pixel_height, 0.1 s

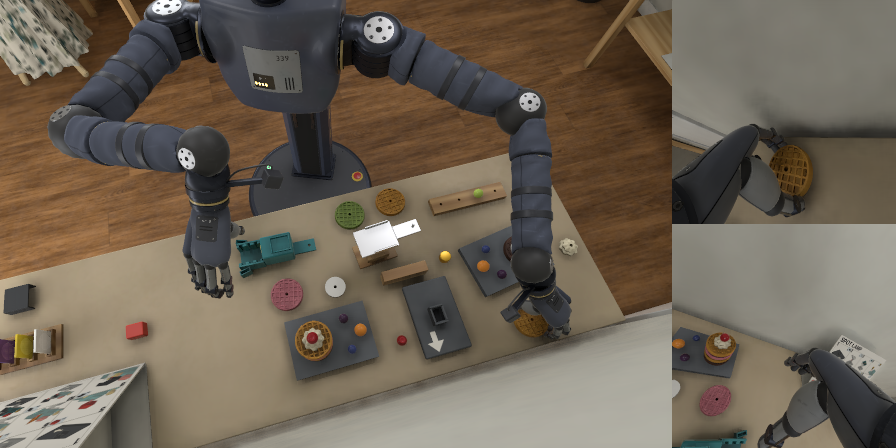R -199 671 205, 0 100 0, -13 0 -99, 96, tips 15 -12 123, 21 106 124, 4 106 125, -13 107 122, -28 104 102. L 437 917 135, 0 100 0, -79 0 61, 71, tips 15 -4 125, 24 -90 126, 6 -89 125, -10 -40 60, -21 -40 54. Camera 932, -2 92 38, 100 2 0

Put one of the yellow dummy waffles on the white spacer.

R232259261 L531318017500500500485t500488500i499507500m500506500r500500498l500500499
